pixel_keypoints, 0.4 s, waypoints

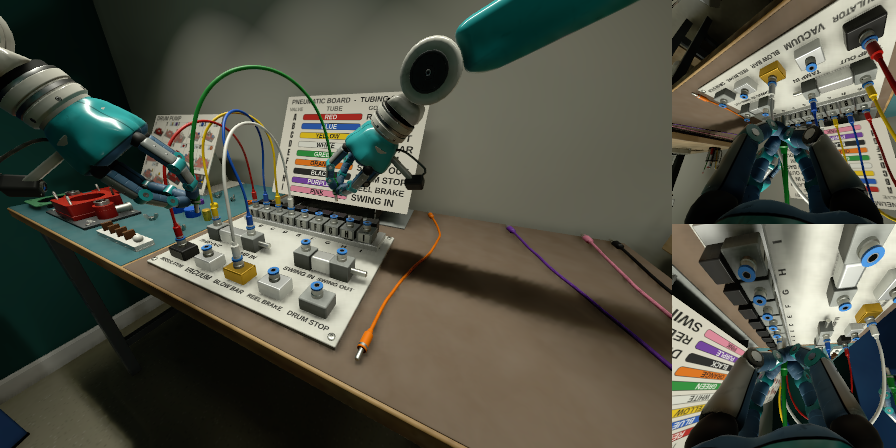R 9 -69 418, -52 55 65, -85 -29 -43, 3, tips 0 -3 121, 6 0 123, 0 13 121, -13 0 122. L -210 -40 309, 50 58 64, -86 25 44, 1, tips 0 1 121, 8 0 123, 0 -14 122, -13 0 122. Base. Head 0 25. Camera 250, 0 -91 -43

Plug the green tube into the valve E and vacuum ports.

R507382663481448632473444640t500511492i479500485m500483490r518500489 L261410639351492631357486648t500493496i483500490m500513493r513500493 B500500500
